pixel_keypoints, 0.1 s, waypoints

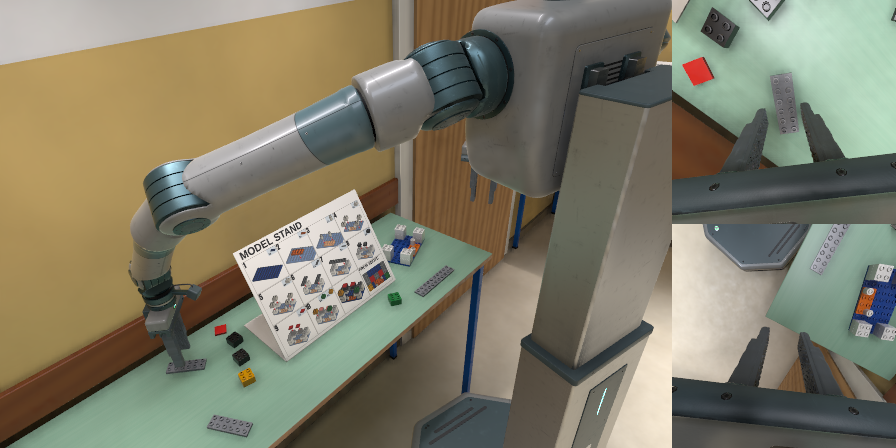R 431 -78 1301, 8 85 52, -89 -17 42, 39. L -381 319 1090, 8 85 52, 7 51 -86, 45. Base. Camera 853, -8 -85 -52

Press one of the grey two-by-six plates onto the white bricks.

R648403501653461501636457499 L332637500343706500349676500 B500500500
